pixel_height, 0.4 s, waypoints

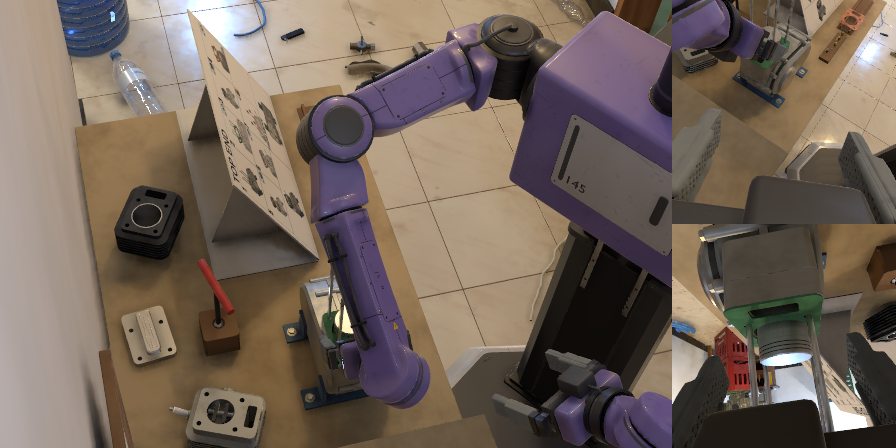R 97 1397 820, -19 71 68, -96 1 -27, 94. L 313 1237 664, -53 59 61, 75 0 66, 94. Base. Camera 1592, 4 80 60, 100 -5 0

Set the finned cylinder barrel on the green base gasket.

R357294324488502498501 L529382355 B500500500
